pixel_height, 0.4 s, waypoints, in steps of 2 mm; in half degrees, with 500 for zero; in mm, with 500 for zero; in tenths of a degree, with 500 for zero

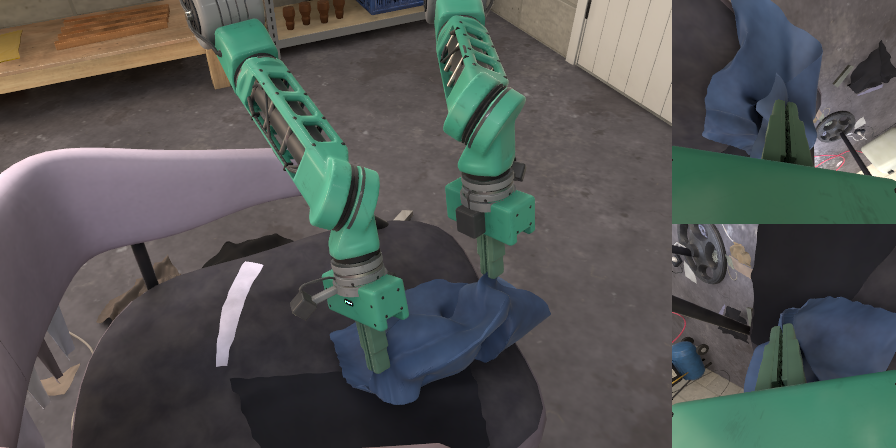R 16 643 442, 14 91 -39, -60 39 70, 2. L 181 594 559, 12 98 -16, 58 -20 -79, 2. Base. Camera 1171, -4 65 76, 100 7 0

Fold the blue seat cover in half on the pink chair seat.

R381349265506499502503 L487265275506497505498 B500500500
